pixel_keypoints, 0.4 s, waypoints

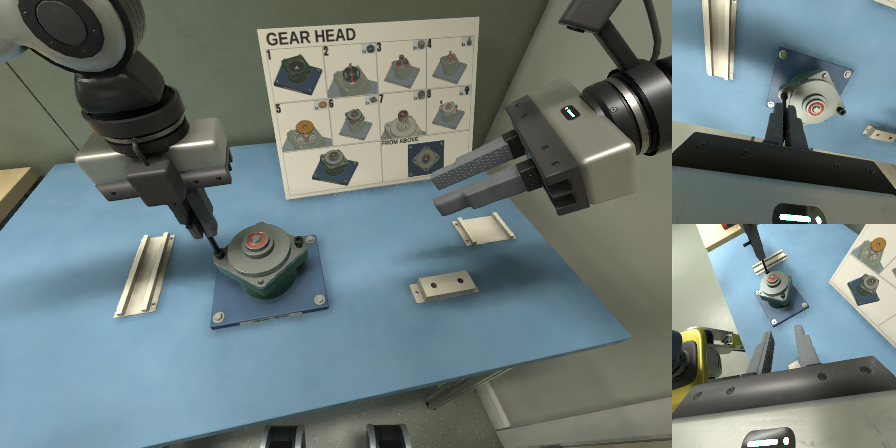R 114 -35 280, -76 34 56, 15 -74 66, 30. L -161 2 328, 1 66 75, 97 -17 14, 5. Base. Camera 392, 0 -66 -75

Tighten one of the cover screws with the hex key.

R758355500612473500606426500 L317368500371506483361496518 B500500500
